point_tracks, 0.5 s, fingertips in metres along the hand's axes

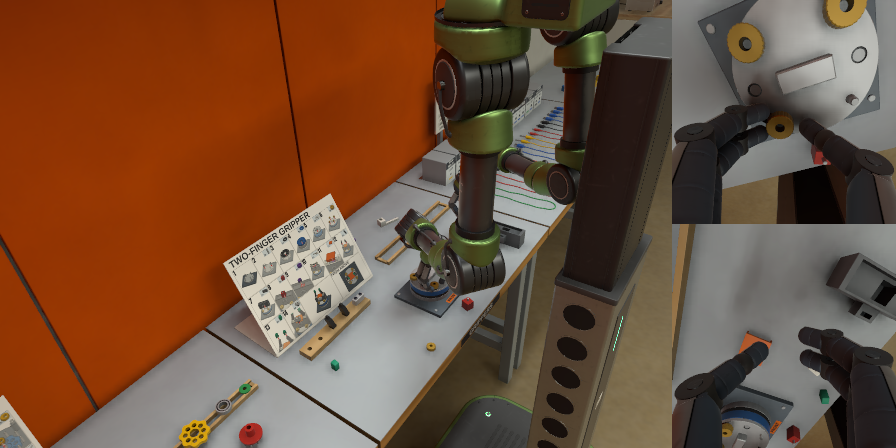R 426 -30 1693, 10 83 56, 98 1 -19, 27, tips 0 -23 146, 12 21 146, -12 22 146. L 288 170 1508, 10 83 55, 89 -32 32, 27, tips 0 22 145, 12 -21 146, -12 -21 147. Base. Camera 1883, -10 -82 -56
0: (467.5, 181.8, 1.626)
1: (458.4, 213.8, 1.698)
2: (473.4, 213.9, 1.689)
3 thumb: (0.000, -0.023, 0.146)
4 index: (0.012, 0.021, 0.146)
5 middle: (-0.012, 0.022, 0.146)
10: (434.4, 248.4, 1.442)
11: (441.0, 278.7, 1.516)
12: (427.6, 284.4, 1.501)
13 thumb: (0.000, 0.022, 0.145)
14 index: (0.012, -0.021, 0.146)
15 middle: (-0.012, -0.021, 0.147)
base: (0.000, 0.000, 0.000)

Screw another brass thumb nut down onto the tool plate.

0: (467.4, 181.8, 1.627)
1: (458.4, 213.7, 1.698)
2: (473.2, 213.9, 1.689)
3 thumb: (0.000, -0.022, 0.146)
4 index: (0.012, 0.021, 0.147)
5 middle: (-0.012, 0.021, 0.146)
10: (434.6, 248.5, 1.442)
11: (439.8, 279.2, 1.515)
12: (428.9, 283.9, 1.503)
13 thumb: (0.000, 0.018, 0.145)
14 index: (0.012, -0.017, 0.146)
15 middle: (-0.012, -0.016, 0.147)
